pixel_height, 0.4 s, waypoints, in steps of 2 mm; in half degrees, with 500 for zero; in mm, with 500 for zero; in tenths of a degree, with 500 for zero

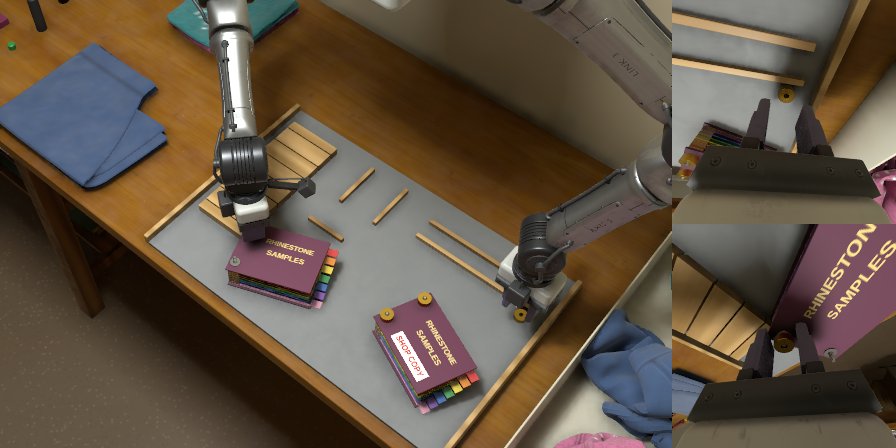R -146 1289 923, -1 100 0, 28 0 -96, 30. L 311 1304 774, -1 100 0, 76 1 -65, 34. Base. Camera 2185, 0 81 58, 100 0 0

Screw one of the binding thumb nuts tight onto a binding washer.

R250224448501389500500 L522302440 B500500500
